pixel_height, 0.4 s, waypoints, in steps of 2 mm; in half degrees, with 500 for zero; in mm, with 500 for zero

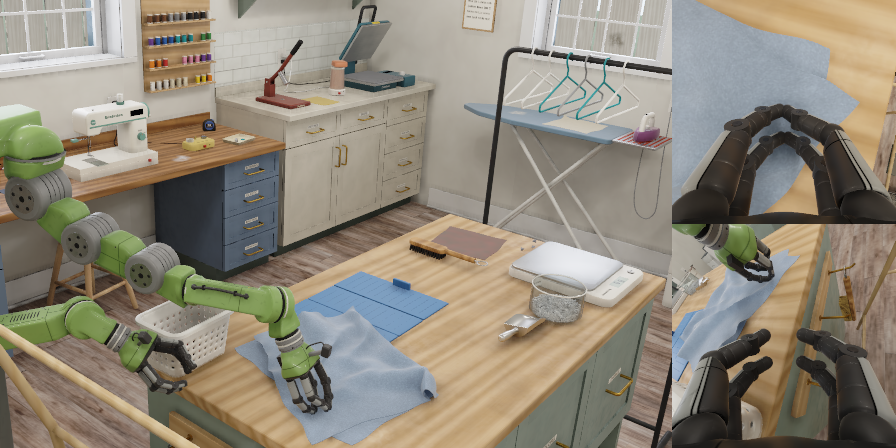R -292 950 1484, 85 53 -1, -31 48 -82, 28, tips 19 -22 146, 18 22 147, -18 22 147, -18 -22 147. L 9 998 1461, 43 89 -17, -43 3 -90, 0, tips 18 3 147, 18 -6 149, -18 -3 148, -18 6 147. Camera 1924, 2 36 93, 100 -5 0

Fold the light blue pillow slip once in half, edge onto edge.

R182375487499500499501t500500500i500500500m500500500r500500500 L317405462500499501500t500466475i500549457m500546459r500454461
